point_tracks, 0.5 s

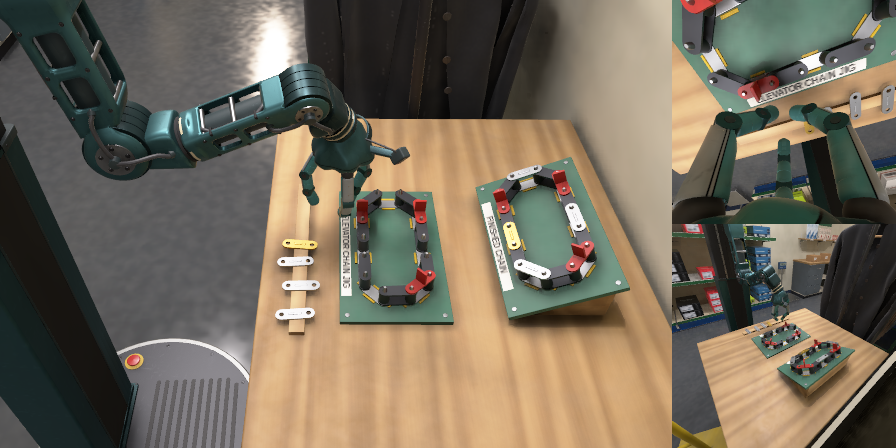R 9 -36 987, -1 73 69, -76 44 -48, 37, tips 0 -16 152, 14 8 153, -41 24 157. Base. Camera 752, 1 -71 -70
0: (341.7, 142.1, 0.904)
1: (352.8, 194.3, 1.000)
2: (327.1, 208.6, 0.973)
3: (0.000, -0.016, 0.152)
4: (0.014, 0.008, 0.153)
5: (-0.041, 0.024, 0.157)
base: (0.000, 0.000, 0.000)

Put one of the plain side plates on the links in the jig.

0: (321.1, 170.0, 0.883)
1: (329.5, 216.4, 0.987)
2: (307.2, 238.8, 0.947)
5: (-0.052, 0.029, 0.155)
